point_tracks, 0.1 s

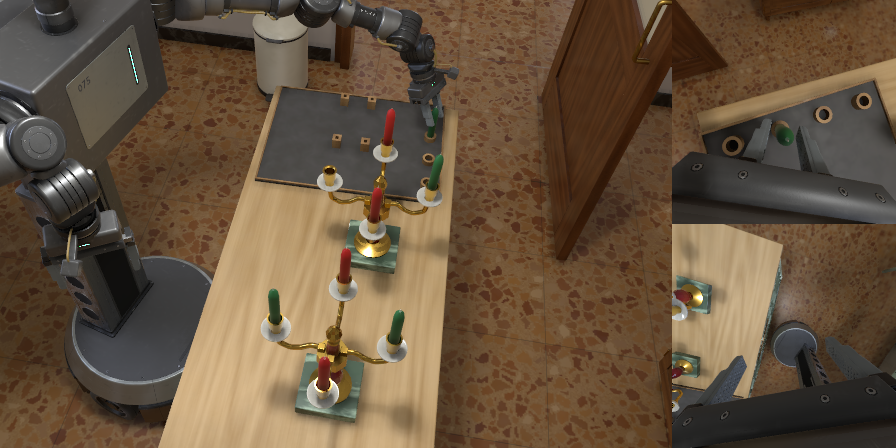R -398 79 1134, -4 61 79, -94 25 -23, 110. L 273 -295 1866, 30 77 57, -62 61 -50, 36. Base. Camera 2200, 4 -61 -79
0: (79.6, 226.8, 1.039)
1: (137.3, 260.0, 1.149)
2: (58.2, 280.4, 1.119)
10: (424.0, 78.0, 1.798)
11: (428.2, 121.9, 1.852)
12: (439.2, 111.2, 1.880)
base: (0.000, 0.000, 0.000)

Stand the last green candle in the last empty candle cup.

0: (79.3, 226.8, 1.039)
1: (137.2, 260.0, 1.149)
2: (58.1, 280.4, 1.119)
10: (424.1, 77.8, 1.797)
11: (430.9, 119.1, 1.858)
12: (436.6, 113.6, 1.872)
